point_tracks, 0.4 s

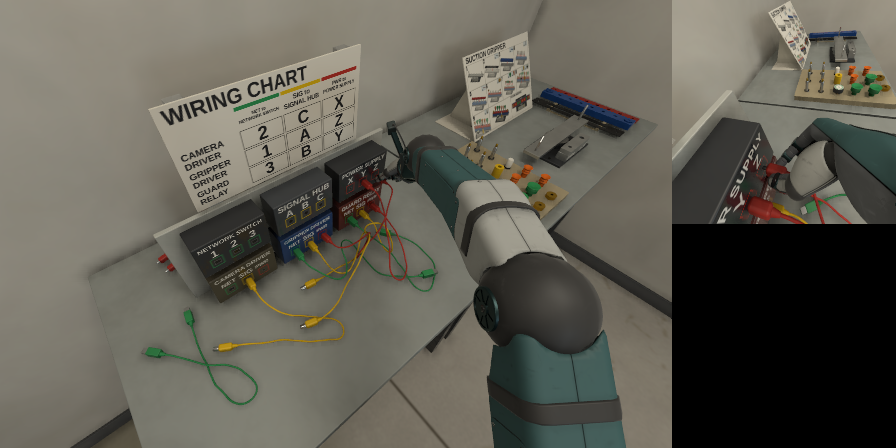R 122 -119 818, -61 20 77, 75 -16 64, 3, tips 15 34 124, 16 59 125, 7 45 63. Base. Head 53 49. Camera 698, 0 -66 -75
0: (419.5, 160.9, 0.726)
1: (379.0, 177.5, 0.810)
2: (384.9, 176.9, 0.825)
3: (0.015, 0.034, 0.124)
4: (0.016, 0.059, 0.125)
5: (0.007, 0.045, 0.063)
base: (0.000, 0.000, 0.000)
head: (0.918, 0.849)

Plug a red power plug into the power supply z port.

0: (418.0, 160.8, 0.727)
1: (378.0, 176.6, 0.813)
2: (383.0, 176.2, 0.826)
3: (0.020, 0.065, 0.110)
4: (0.022, 0.027, 0.109)
